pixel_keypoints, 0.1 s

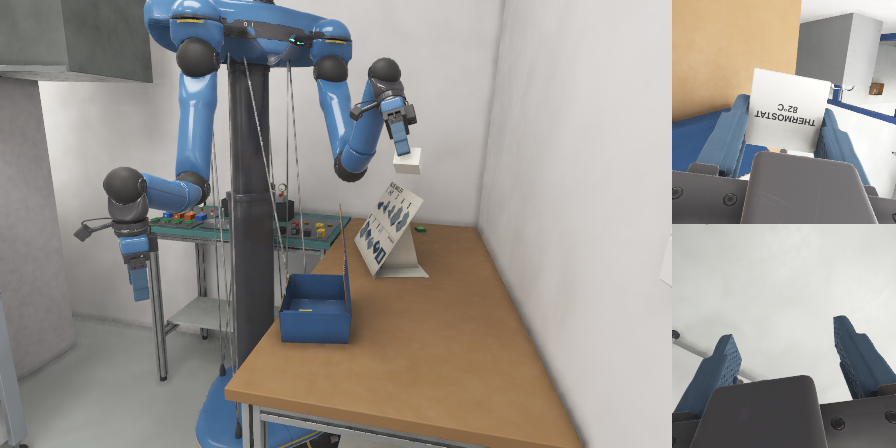R -428 135 881, -3 95 30, 52 27 -81, 80. L 153 -153 907, 16 94 -31, -26 -26 -93, 55. Base. Camera 507, 3 -97 -25

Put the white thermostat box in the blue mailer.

R297513501301578500307605500 L538331490544389492548409485 B500500500
